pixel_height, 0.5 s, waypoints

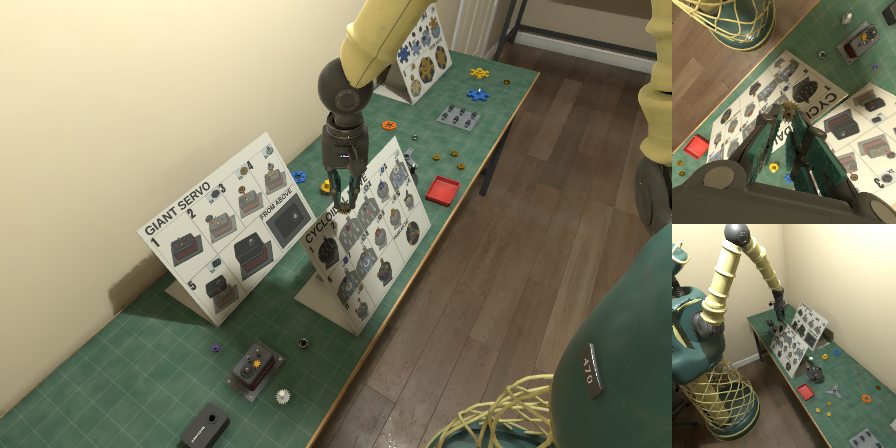R 14 544 571, 1 100 0, -100 1 3, 16. Base. Camera 880, 0 74 67, 100 1 0

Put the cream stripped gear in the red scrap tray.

R345192336500501500484 B500500378
